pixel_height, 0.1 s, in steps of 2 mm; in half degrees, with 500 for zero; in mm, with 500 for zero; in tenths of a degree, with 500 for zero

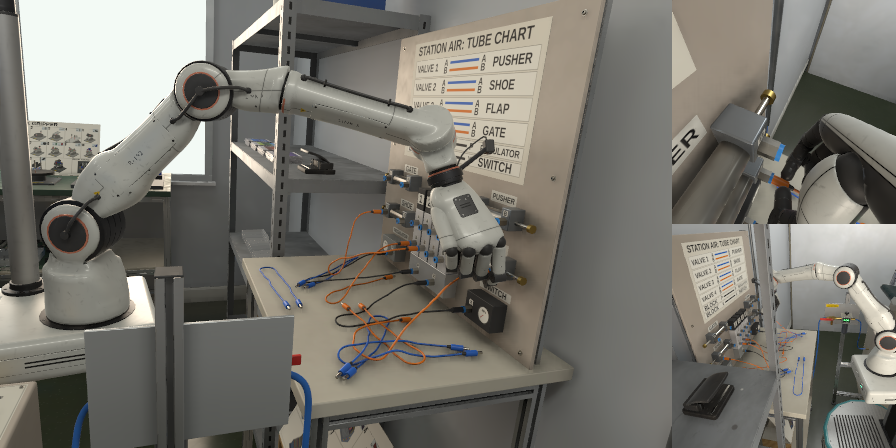R 298 296 854, 23 90 37, 31 29 -90, 2, tips 24 50 153, 26 83 156, 9 64 90, -14 60 80, -31 59 73. Base. Camera 1311, 2 24 97, 100 -8 0

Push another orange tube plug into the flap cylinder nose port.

R474271512500500500509t500494501i499507500m500498509r500498506l500499505 B500500500
